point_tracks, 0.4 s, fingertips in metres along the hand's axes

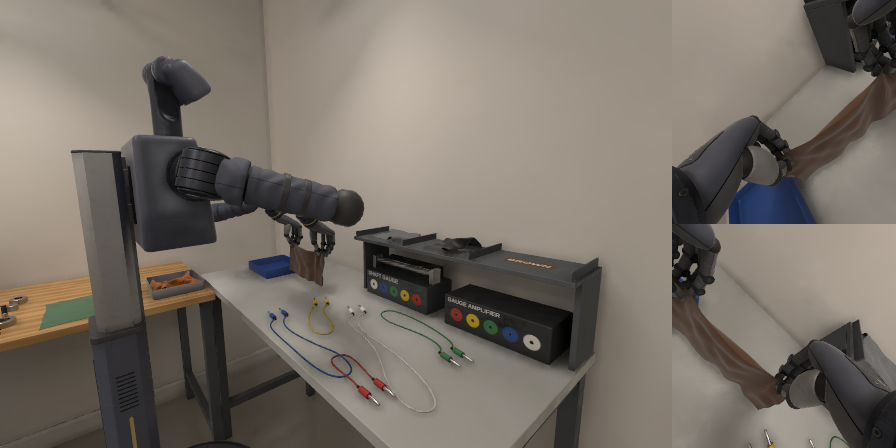R -57 110 1174, 2 99 15, 68 -13 72, 0, tips 16 43 123, 21 56 126, 4 52 125, -13 49 121, -27 51 109. L -180 88 1333, 3 99 15, -89 9 -45, 0, tips 16 -42 122, 20 -57 125, 4 -56 125, -13 -51 122, -28 -53 110. Base. Camera 432, -2 -99 -15
0: (318.6, 220.6, 1.155)
1: (317.7, 252.9, 1.167)
2: (321.5, 251.9, 1.181)
3 thumb: (0.016, 0.043, 0.123)
4 index: (0.021, 0.056, 0.126)
5 middle: (0.004, 0.052, 0.125)
6 ring: (-0.013, 0.049, 0.121)
7 little: (-0.027, 0.051, 0.109)
10: (291.3, 215.7, 1.316)
11: (290.3, 244.1, 1.329)
12: (294.8, 243.6, 1.338)
13 thumb: (0.016, -0.042, 0.122)
14 index: (0.020, -0.057, 0.125)
15 middle: (0.004, -0.056, 0.125)
16 ring: (-0.013, -0.051, 0.122)
17 little: (-0.028, -0.053, 0.110)
base: (0.000, 0.000, 0.000)

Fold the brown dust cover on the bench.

0: (310.9, 221.5, 1.135)
1: (308.9, 254.6, 1.143)
2: (312.9, 253.8, 1.157)
3 thumb: (0.017, 0.056, 0.117)
4 index: (0.020, 0.044, 0.122)
5 middle: (0.004, 0.048, 0.123)
10: (285.1, 216.4, 1.297)
11: (282.8, 245.2, 1.307)
12: (287.5, 244.9, 1.316)
13 thumb: (0.017, -0.054, 0.117)
14 index: (0.020, -0.046, 0.121)
15 middle: (0.004, -0.052, 0.123)
17 little: (-0.028, -0.054, 0.110)
